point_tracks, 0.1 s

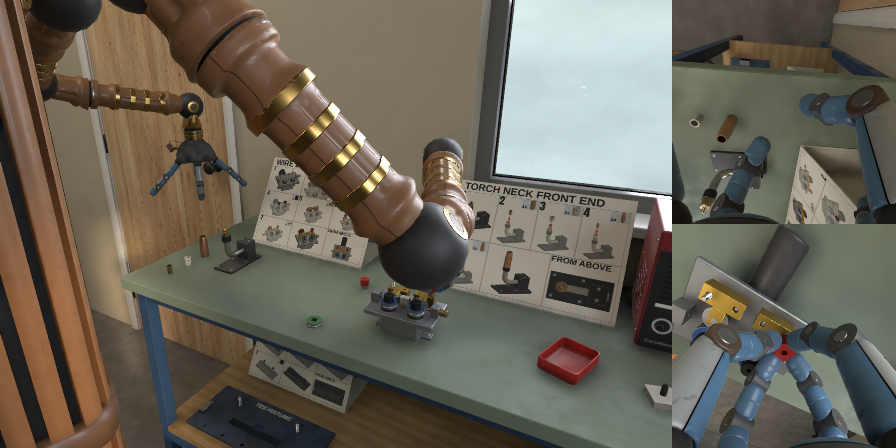R 217 130 1031, 0 94 35, 74 24 -63, 16, tips 0 -17 178, 18 0 178, -2 18 179, -18 -1 179. L -454 -106 1538, 1 94 35, -33 -32 89, 50, tips 0 35 179, 146 0 157, 0 -35 179, -146 0 158. Base. Camera 606, -1 -94 -35
0: (435.5, 231.0, 0.989)
1: (424.6, 278.2, 1.042)
2: (438.4, 283.2, 1.019)
3: (0.000, -0.017, 0.178)
4: (0.018, 0.000, 0.178)
5: (-0.002, 0.018, 0.179)
6: (-0.018, -0.001, 0.179)
10: (195.3, 156.1, 1.496)
11: (198.9, 188.7, 1.569)
12: (200.4, 194.3, 1.507)
13: (0.000, 0.035, 0.179)
14: (0.146, 0.000, 0.157)
15: (0.000, -0.035, 0.179)
16: (-0.146, 0.000, 0.158)
base: (0.000, 0.000, 0.000)

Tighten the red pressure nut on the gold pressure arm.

0: (435.6, 230.8, 0.988)
1: (428.8, 278.6, 1.039)
2: (435.3, 282.3, 1.023)
3: (0.000, -0.009, 0.173)
4: (0.007, 0.001, 0.172)
5: (-0.002, 0.006, 0.173)
6: (-0.006, -0.001, 0.172)
10: (195.4, 156.1, 1.496)
11: (199.0, 188.8, 1.569)
12: (200.4, 194.3, 1.507)
14: (0.145, 0.000, 0.157)
15: (0.000, -0.036, 0.179)
